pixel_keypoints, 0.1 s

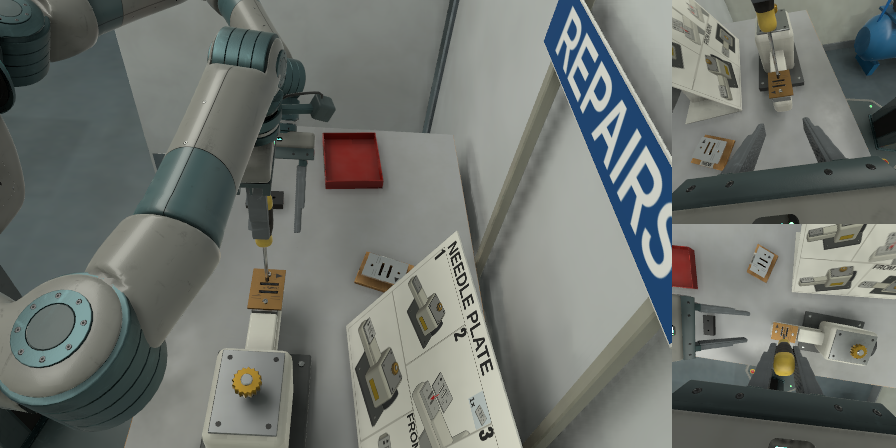R -107 -4 787, -4 66 75, 0 75 -66, 29. L -110 1 979, -5 99 11, -100 -5 -2, 70. Base. Camera 870, 4 -66 -75

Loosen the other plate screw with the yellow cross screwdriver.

R419407492426493481423508505 L441400500 B500500500
